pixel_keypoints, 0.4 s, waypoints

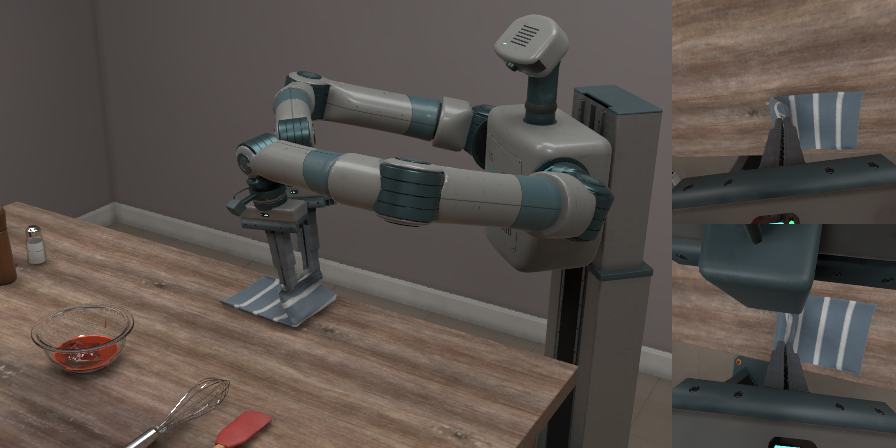R -49 83 1873, 12 99 12, -82 3 58, 3. L -91 110 1809, 18 90 40, -83 -8 55, 3. Camera 888, 0 -92 -39

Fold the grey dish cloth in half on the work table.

R421472536440554529435557527 L396495534409577530420576527
